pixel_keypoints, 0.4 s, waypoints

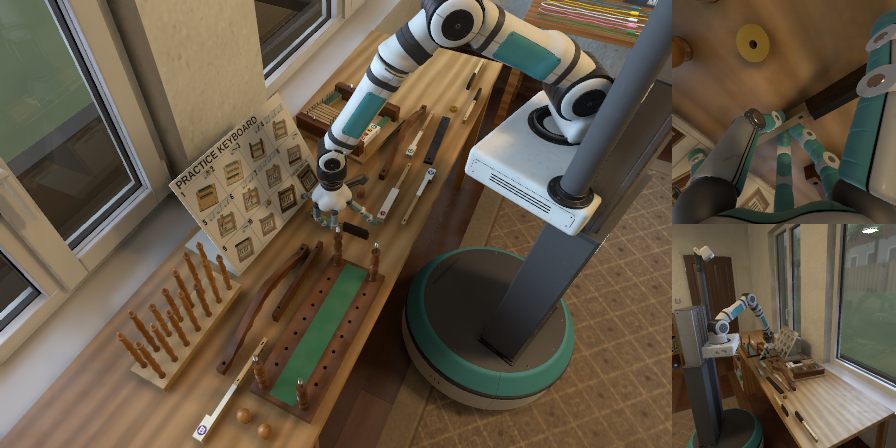R -11 -10 1295, 0 63 77, -45 69 -57, 9, tips 0 -12 148, 112 -36 130, 7 11 148, -8 11 147, -111 -36 131. Base. Camera 1017, 0 -63 -77

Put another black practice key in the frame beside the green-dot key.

R495445491498482494492496490t500528478i491503508m486478481r515479482l509503508 B500500500
